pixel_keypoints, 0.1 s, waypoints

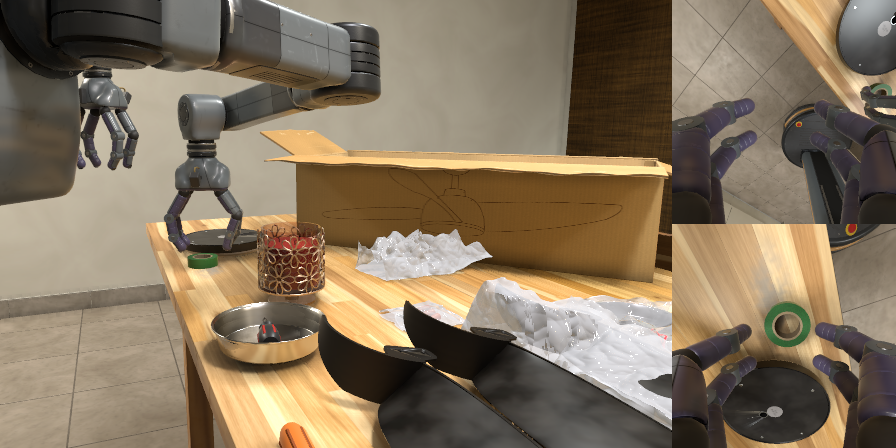R -275 37 1171, 0 98 18, -100 2 -7, 74, tips 22 -47 176, 22 46 176, -22 46 175, -22 -46 176. L -515 -140 1228, 0 98 18, 92 7 -38, 69, tips 22 44 176, 22 -44 176, -22 -44 176, -22 44 176. Camera 296, 0 -98 -18

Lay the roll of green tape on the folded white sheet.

R365444491392529492345530491t500500500i500500500m500500500r500500500 L265322500285405499253404501t500500500i500500500m500500500r500500500
